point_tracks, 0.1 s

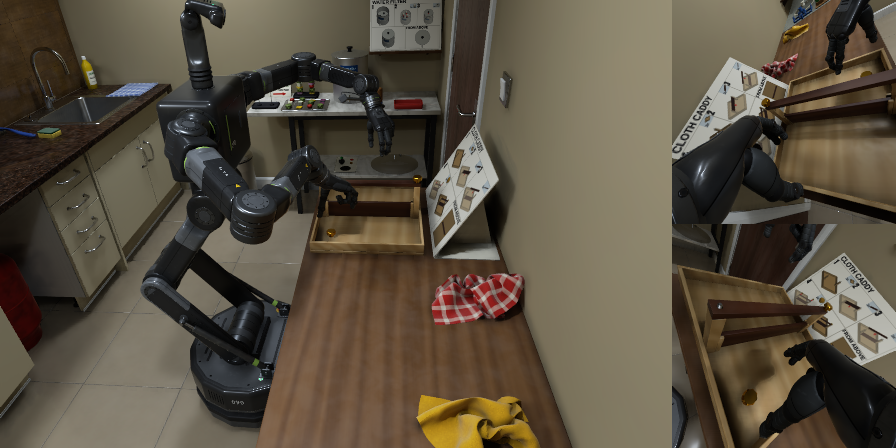R 3 -49 1418, 4 84 53, 86 -30 42, 96, tips 15 -13 123, 22 106 124, 6 98 126, -10 40 66, -21 39 60. L 146 -266 1608, 4 84 53, -45 -46 76, 69, tips 15 -5 125, 24 -89 125, 6 -89 125, -10 -41 66, -22 -39 60. Base. Camera 833, -4 -84 -54
0: (334.3, 172.3, 1.354)
1: (319.6, 212.9, 1.394)
2: (351.7, 202.0, 1.442)
3: (0.015, -0.013, 0.123)
4: (0.022, 0.106, 0.124)
5: (0.006, 0.098, 0.126)
6: (-0.010, 0.040, 0.066)
7: (-0.021, 0.039, 0.060)
10: (376.9, 113.8, 1.543)
11: (370.1, 142.9, 1.642)
12: (383.3, 151.5, 1.574)
13: (0.015, -0.005, 0.125)
14: (0.024, -0.089, 0.125)
15: (0.006, -0.089, 0.125)
16: (-0.010, -0.041, 0.066)
17: (-0.022, -0.039, 0.060)
base: (0.000, 0.000, 0.000)

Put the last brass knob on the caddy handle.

0: (334.3, 172.3, 1.354)
1: (322.8, 211.8, 1.399)
2: (348.7, 203.0, 1.438)
4: (0.016, 0.106, 0.124)
5: (0.006, 0.045, 0.085)
10: (376.9, 113.8, 1.544)
11: (370.1, 142.9, 1.642)
12: (383.3, 151.5, 1.574)
16: (-0.010, -0.041, 0.065)
17: (-0.021, -0.040, 0.059)
